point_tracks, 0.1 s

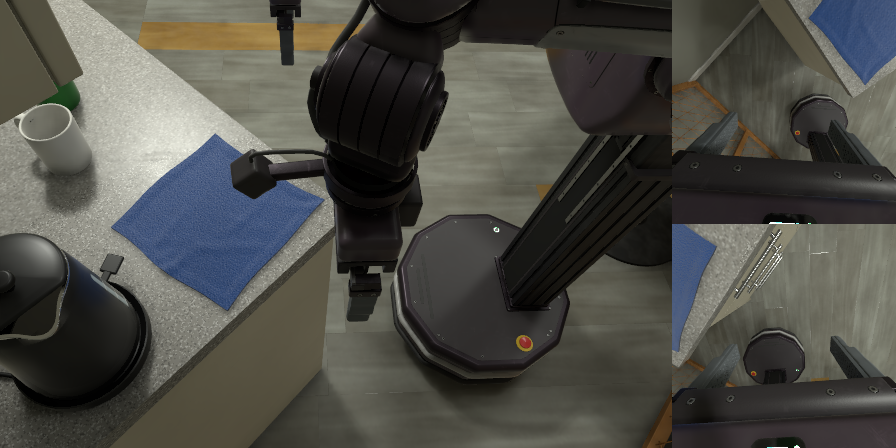R -83 -326 844, -5 51 86, -5 -86 51, 110. L 18 30 487, -5 51 86, -5 -86 51, 110. Camera 1613, 5 -51 -86
0: (283.8, -34.4, 0.741)
1: (286.6, 59.0, 0.811)
2: (286.7, 8.6, 0.877)
10: (365.2, 182.3, 0.384)
11: (349.0, 198.1, 0.520)
12: (357.8, 315.8, 0.454)

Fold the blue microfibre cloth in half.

0: (284.0, -34.7, 0.741)
1: (286.8, 50.5, 0.821)
2: (286.9, 15.6, 0.867)
10: (365.7, 182.2, 0.384)
11: (350.6, 214.1, 0.510)
12: (356.7, 295.4, 0.464)
